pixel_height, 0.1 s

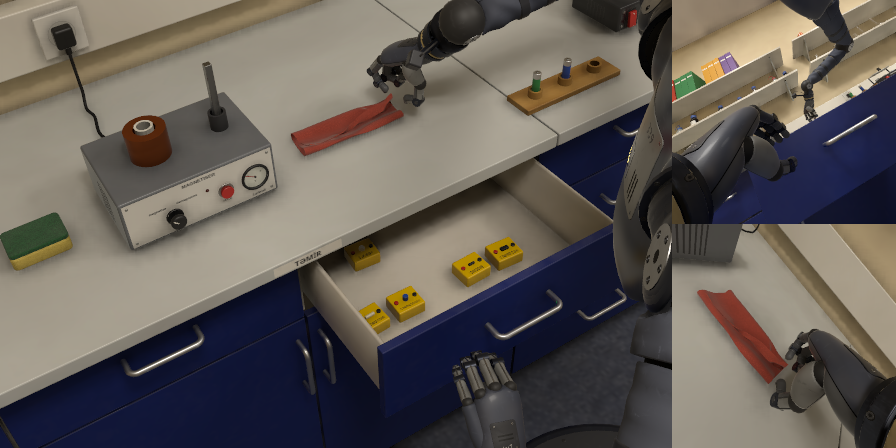R 48 878 1244, -7 100 6, -78 -9 62, 20, tips 17 22 107, 17 71 108, 6 43 74, -10 40 66, -21 39 60. L 143 979 708, -18 34 92, 6 94 -34, 32, tips 15 -23 124, 21 -70 125, 4 -70 125, -12 -70 122, -27 -72 109. Camera 1093, -5 69 72, 100 7 0

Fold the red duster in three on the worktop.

R395093222500487499499t500500500i500500500m500500500r500500499l501500500 L484374114500500500499t500500500i500500500m500500500r500501500l500500500
